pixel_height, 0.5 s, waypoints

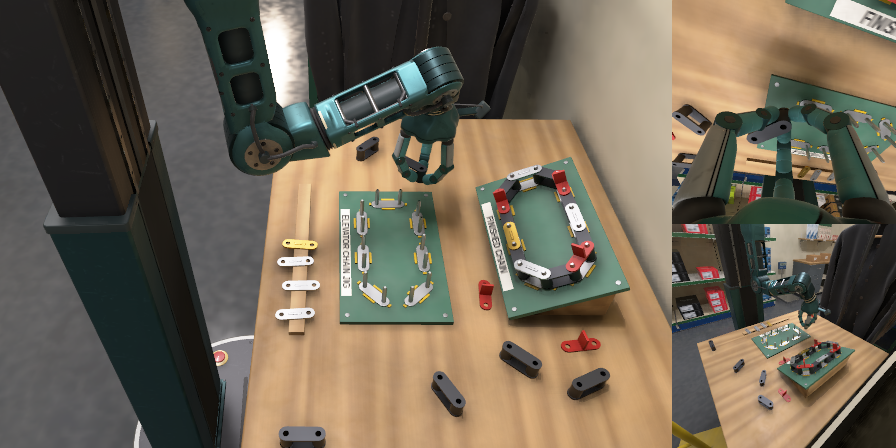R 154 676 810, -3 100 -2, -26 -2 -96, 13, tips 0 -15 152, 13 7 151, -12 7 152. Base. Camera 752, 0 70 71, 100 -1 0

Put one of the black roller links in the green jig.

R418188070499499502487t500509495i488494493m514493492 B500500500
